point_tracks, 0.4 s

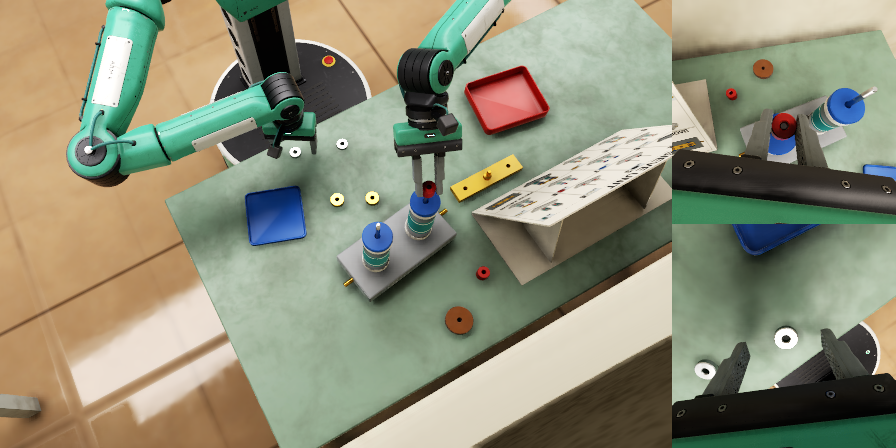R -96 -179 1279, 5 36 93, -100 -5 7, 78. L 168 -65 987, 10 89 45, -99 11 1, 25. Base. Camera 1155, -5 -36 -93
0: (287.5, 119.1, 1.167)
1: (314.8, 147.5, 1.275)
2: (273.4, 145.7, 1.282)
10: (425.9, 122.6, 0.933)
11: (415.6, 188.5, 0.987)
12: (440.2, 185.7, 0.987)
base: (0.000, 0.000, 0.000)

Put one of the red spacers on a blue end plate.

10: (425.3, 127.4, 0.946)
11: (421.9, 191.3, 1.000)
12: (432.9, 190.1, 1.000)
